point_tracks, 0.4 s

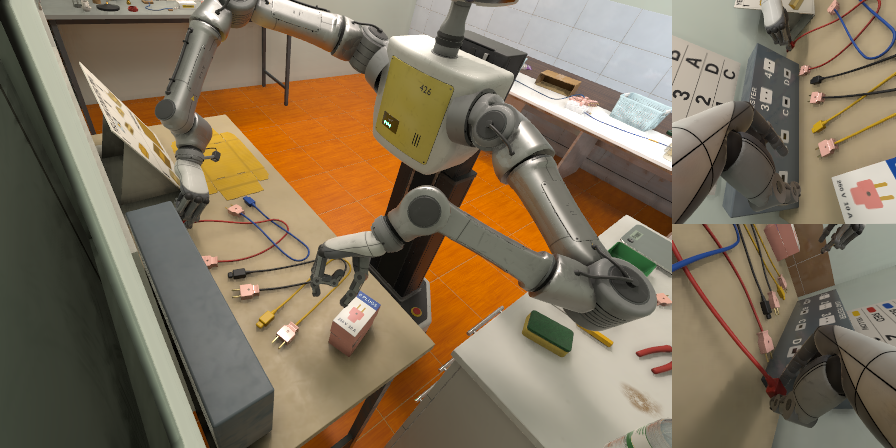R -380 -4 849, -50 84 22, 63 52 -57, 6, tips 16 35 134, 17 66 135, 7 48 68, -11 46 60. L -9 130 638, -26 93 26, 94 31 -14, 23, tips 14 -23 134, 17 -78 136, 7 -47 80, -11 -43 72. Base. Camera 686, 14 -73 -67
0: (201.3, 179.4, 0.823)
1: (179.5, 218.8, 0.857)
2: (183.5, 224.3, 0.842)
3: (0.016, 0.035, 0.134)
4: (0.017, 0.066, 0.135)
5: (0.007, 0.048, 0.068)
6: (-0.011, 0.046, 0.060)
10: (347.6, 233.5, 0.607)
11: (340.9, 296.9, 0.635)
12: (319.2, 289.2, 0.641)
13: (0.014, -0.023, 0.134)
14: (0.017, -0.078, 0.136)
15: (0.007, -0.047, 0.080)
16: (-0.011, -0.043, 0.072)
base: (0.000, 0.000, 0.000)

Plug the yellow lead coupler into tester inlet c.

0: (201.3, 179.4, 0.823)
1: (179.9, 219.5, 0.855)
2: (183.0, 223.7, 0.843)
3: (0.019, 0.075, 0.115)
4: (0.026, 0.023, 0.110)
10: (311.7, 239.7, 0.671)
11: (297.4, 298.2, 0.686)
12: (280.1, 287.8, 0.698)
13: (0.014, -0.024, 0.134)
14: (0.016, -0.078, 0.136)
15: (0.006, -0.048, 0.080)
